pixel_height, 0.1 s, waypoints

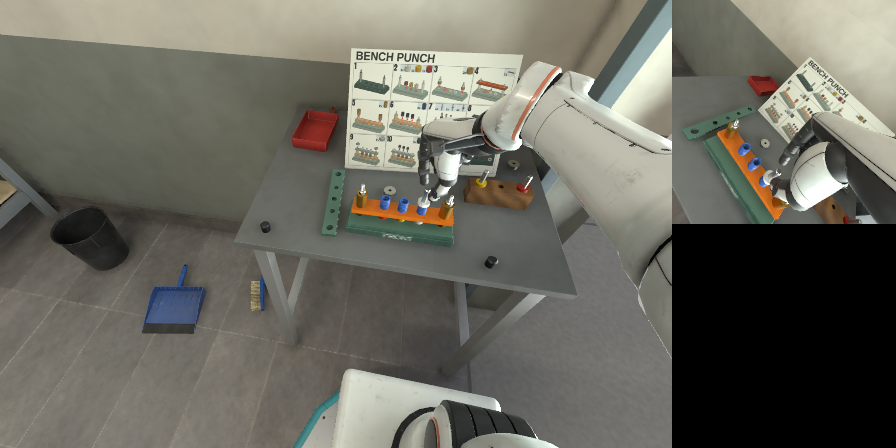R 195 455 471, -1 100 2, -19 -2 98, 12, tips 21 43 176, 22 90 178, 9 61 105, -14 57 94, -30 55 85. Base. Camera 597, 0 78 63, 100 0 0

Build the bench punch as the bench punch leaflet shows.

R438173165500500500499t501501500i500499500m500500500r500500500l500500501 B500500500
